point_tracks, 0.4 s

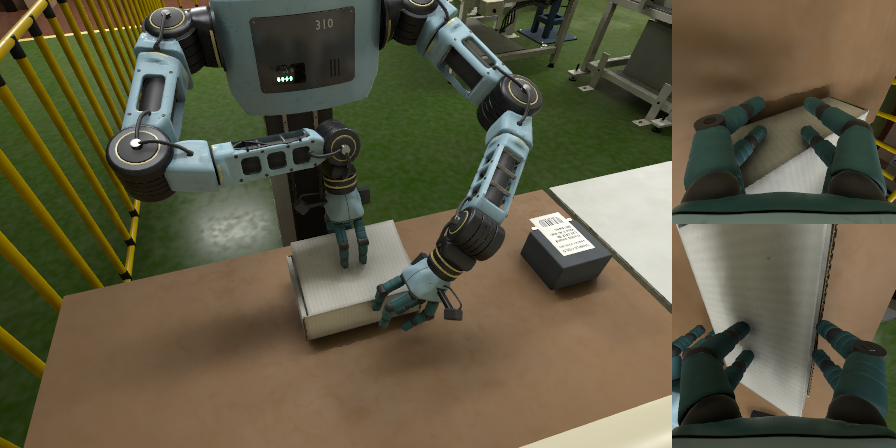R 22 47 788, 10 85 52, -26 -49 83, 68, tips 18 -43 131, 19 41 131, -19 41 131, -19 -44 131. L 107 171 733, -53 70 48, -81 -24 -54, 40, tips 18 28 131, 19 -28 131, -19 -28 131, -19 28 131. Base. Camera 696, -3 -71 -70
0: (340.7, 193.2, 0.725)
1: (352.5, 258.4, 0.751)
2: (340.1, 234.9, 0.824)
3: (0.018, -0.043, 0.131)
4: (0.019, 0.041, 0.131)
5: (-0.019, 0.041, 0.131)
6: (-0.019, -0.044, 0.131)
10: (433.6, 273.1, 0.675)
11: (380.3, 312.4, 0.716)
12: (403.5, 315.9, 0.749)
13: (0.018, 0.028, 0.131)
14: (0.019, -0.028, 0.131)
15: (-0.019, -0.028, 0.131)
16: (-0.019, 0.028, 0.131)
base: (0.000, 0.000, 0.000)

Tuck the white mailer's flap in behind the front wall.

0: (345.7, 207.2, 0.710)
1: (352.0, 265.3, 0.770)
2: (339.3, 232.7, 0.827)
3: (0.019, -0.043, 0.131)
4: (0.019, 0.042, 0.131)
5: (-0.019, 0.042, 0.131)
6: (-0.019, -0.043, 0.131)
10: (433.4, 273.0, 0.675)
11: (380.1, 312.4, 0.716)
12: (403.4, 315.8, 0.749)
